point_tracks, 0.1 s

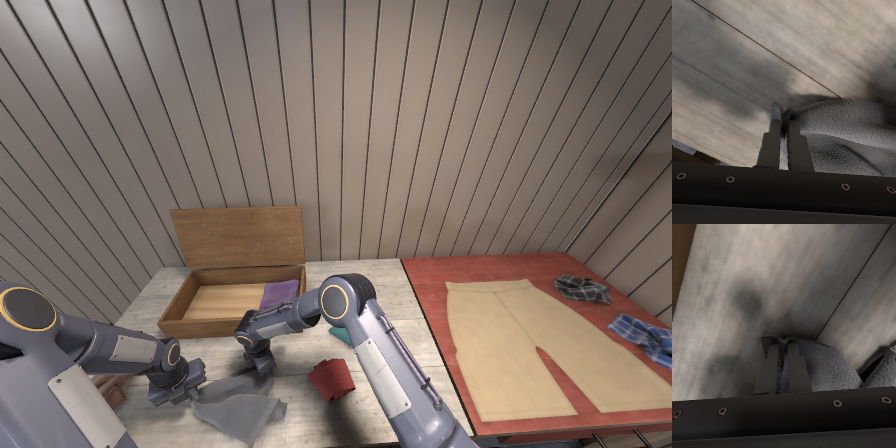R -223 456 717, -1 82 57, 59 46 -66, 7. L -398 477 622, 0 83 56, 87 -28 42, 7. Base. Camera 796, 0 -83 -56
0: (258.3, 346.4, 0.649)
1: (263.7, 361.9, 0.726)
2: (266.9, 369.4, 0.708)
10: (174.2, 375.7, 0.554)
11: (197.0, 391.9, 0.627)
12: (186.1, 397.7, 0.616)
base: (0.000, 0.000, 0.000)

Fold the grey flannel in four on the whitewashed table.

0: (258.5, 346.2, 0.649)
1: (264.1, 362.0, 0.725)
2: (267.4, 369.6, 0.706)
10: (173.7, 375.2, 0.552)
11: (196.2, 391.7, 0.625)
12: (186.1, 397.1, 0.615)
